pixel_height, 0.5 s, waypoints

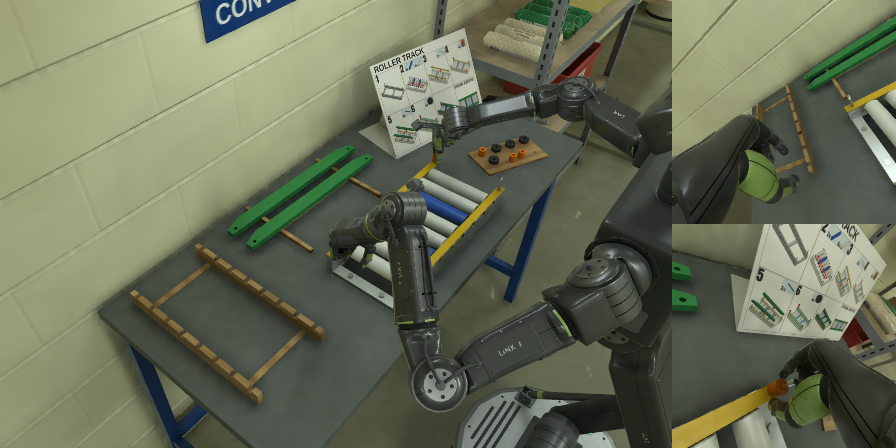R 303 1067 1390, 0 100 0, -1 0 100, 17, tips 16 25 124, 16 69 125, 6 44 65, -10 42 57, -22 41 52. L 35 884 807, 0 100 0, 87 0 -49, 17, tips 15 -24 125, 15 -69 126, 6 -43 74, -10 -40 66, -21 -39 60. Base. Camera 1156, 0 70 72, 100 0 0

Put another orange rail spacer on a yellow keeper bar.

R437146119500500500503t499498500i500502500m500500507r500499505l500499505 L352258272500500500499t500500500i500500500m500500500r500500500l500500500 B500500500
